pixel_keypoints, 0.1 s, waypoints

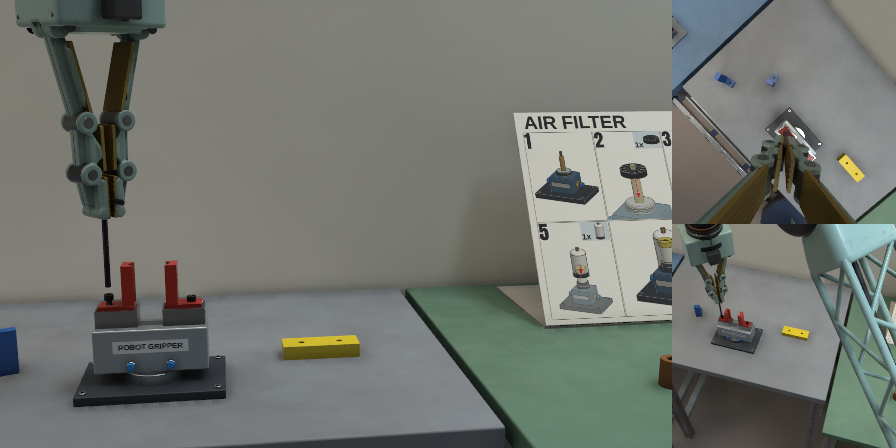R -234 -29 814, 0 98 20, 67 -15 73, 4. Camera 336, 0 -98 -20

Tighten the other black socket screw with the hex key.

R262285504260467507277464503
